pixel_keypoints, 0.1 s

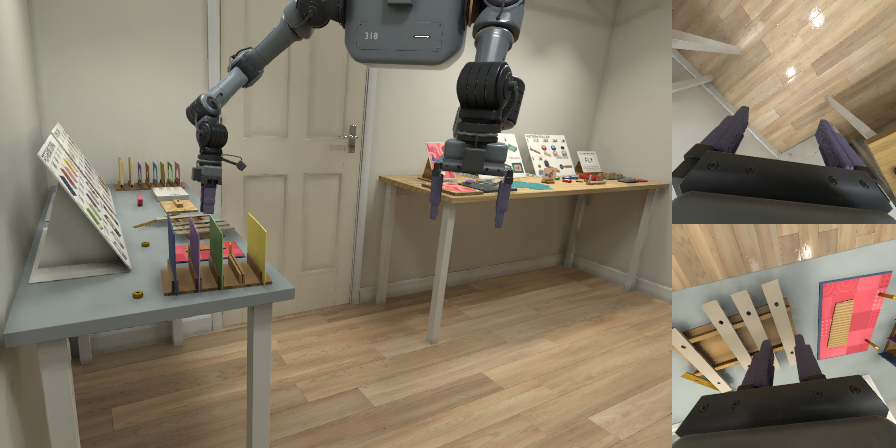R -368 -43 1258, -10 99 11, 47 15 -87, 31. L 218 -15 741, -6 96 27, 95 14 -28, 94. Base. Camera 397, 6 -96 -27

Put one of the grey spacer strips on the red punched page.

R370416485367476495372482496 L638378500663492500594479500 B500500500
